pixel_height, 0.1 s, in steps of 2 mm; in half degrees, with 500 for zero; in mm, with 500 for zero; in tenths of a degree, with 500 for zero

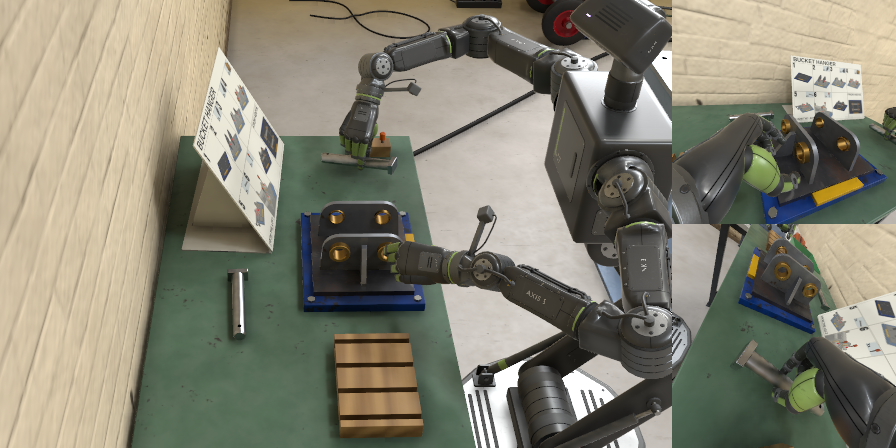R 103 1180 1767, -1 100 -1, -34 -1 -94, 10, tips 15 28 124, 15 61 126, 7 45 63, -10 43 56, -22 41 51. L 169 1109 1337, -20 66 73, 97 25 5, 31, tips 15 -15 124, 15 -79 125, 6 -44 74, -10 -40 66, -22 -39 59. Base. Camera 2072, 2 61 79, 100 -3 0

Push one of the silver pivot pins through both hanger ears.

R362161447500518500490t503525491i505473488m500499500r500500500l501499500 L403255482500500500499t500501500i500500500m500500500r500500500l500500499 B500500500
